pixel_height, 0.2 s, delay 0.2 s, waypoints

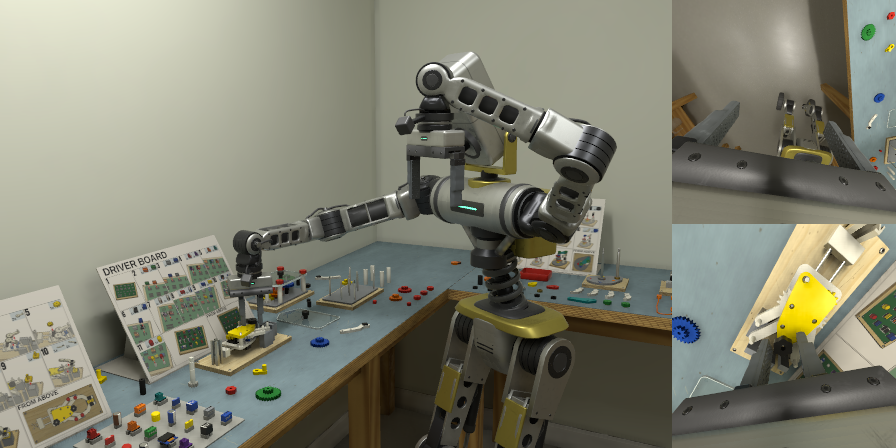R -235 548 1551, 0 100 0, -96 0 -28, 33. L 178 167 1129, 0 100 0, -50 0 87, 110. Base. Camera 629, 0 19 98, 100 2 0

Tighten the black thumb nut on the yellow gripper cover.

R251319081499401500500 L433195463 B500500500
